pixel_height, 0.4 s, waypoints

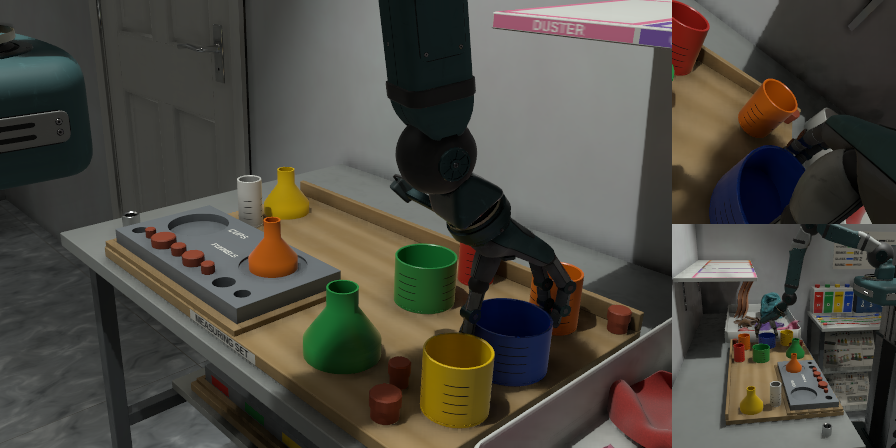R 197 399 723, 0 100 0, 94 0 35, 91, tips 15 -7 124, 21 100 126, 4 98 125. Base. Camera 477, 0 37 93, 100 -1 0

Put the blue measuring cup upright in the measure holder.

R509316081500500500481t500515502i499491501m500495500 B501500500
